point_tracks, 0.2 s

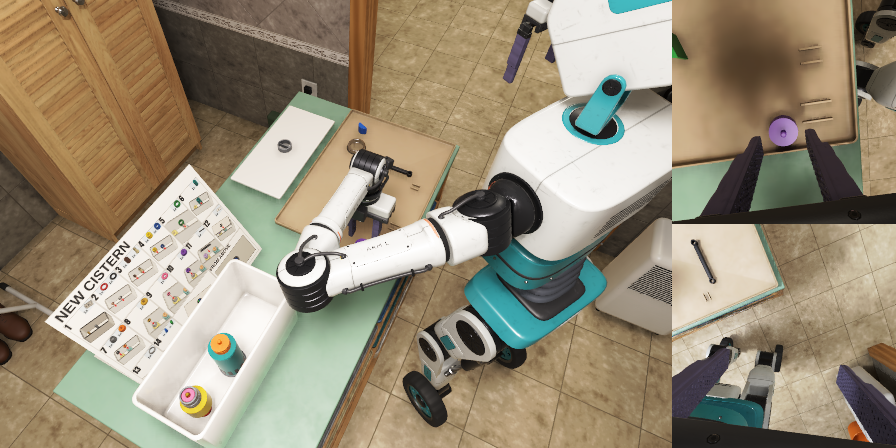R 459 -372 1051, 0 55 83, 84 -45 29, 128. L 70 28 1131, 1 56 83, 89 36 -26, 51. Base. Camera 1849, 0 -55 -83
0: (550.0, 17.2, 0.951)
1: (506.8, 76.0, 1.029)
2: (551.8, 54.4, 1.073)
10: (364.3, 205.8, 1.032)
11: (375.3, 239.2, 1.121)
12: (349.8, 228.8, 1.140)
base: (0.000, 0.000, 0.000)

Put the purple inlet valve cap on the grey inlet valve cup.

10: (363.9, 207.2, 1.034)
11: (373.9, 241.4, 1.123)
12: (350.3, 228.4, 1.145)
